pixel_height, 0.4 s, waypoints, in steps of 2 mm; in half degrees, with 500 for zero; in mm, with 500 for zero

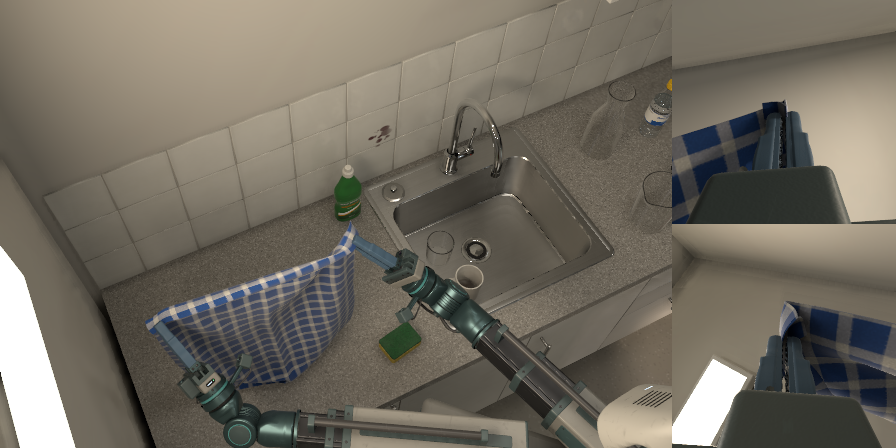R 27 1233 726, -79 -57 23, -55 82 16, 2. L -329 1238 552, -60 -55 58, 40 -84 -38, 3. Camera 2710, -1 85 53, 100 1 0

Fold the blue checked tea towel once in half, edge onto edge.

R361241759507494525499 L158329758519502520501
